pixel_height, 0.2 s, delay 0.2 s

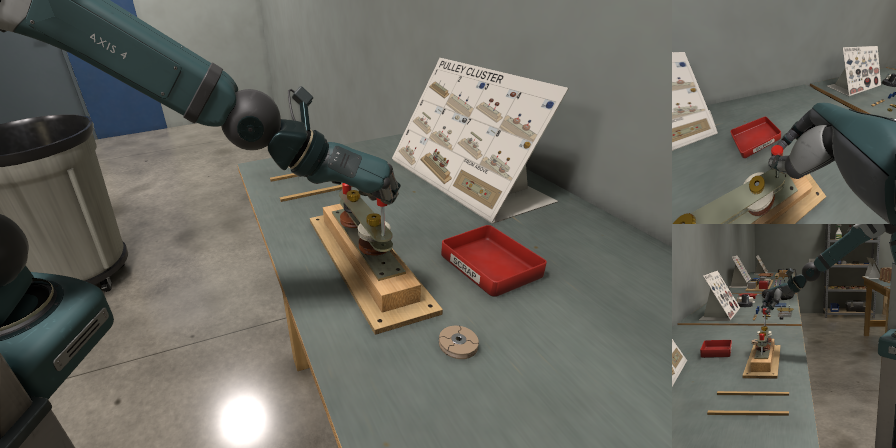R 50 318 610, 32 78 53, 86 0 -52, 5, tips 15 33 124, 16 60 125, 7 45 62. Base. Camera 505, -3 51 86, 100 7 0

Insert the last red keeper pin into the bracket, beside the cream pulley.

R380199180500500500495t501514496i502487495m500500500 B500500500
